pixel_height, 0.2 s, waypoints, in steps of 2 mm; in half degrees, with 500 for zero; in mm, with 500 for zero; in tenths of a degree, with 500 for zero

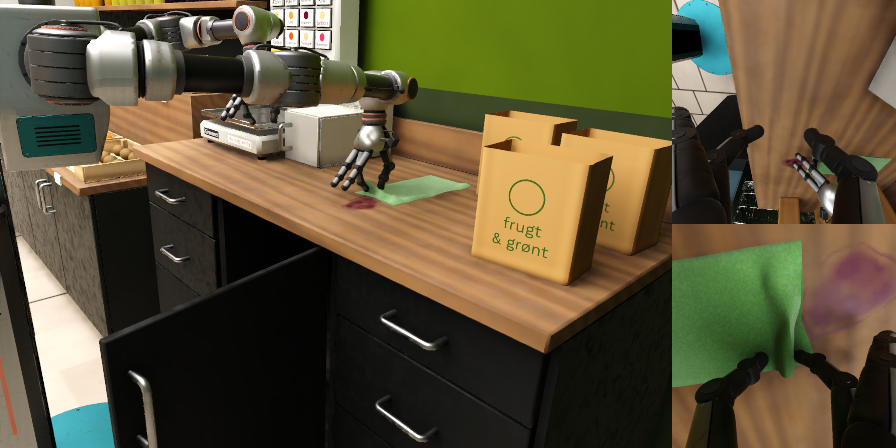R 98 363 1291, 1 100 -7, -83 -3 -55, 29, tips 0 -27 145, 23 99 132, 0 19 147, -23 99 132. L -183 219 1390, 12 98 -17, 77 2 64, 46, tips 0 33 145, 23 -100 131, 0 -31 147, -23 -103 129. Base. Camera 1264, 1 34 94, 100 -2 0

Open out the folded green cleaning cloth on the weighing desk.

R372183451500500500491t500505500i500502498m500494500r500502498 L262117522500501500501t500500500i500498498m500500500r500500500 B499500500
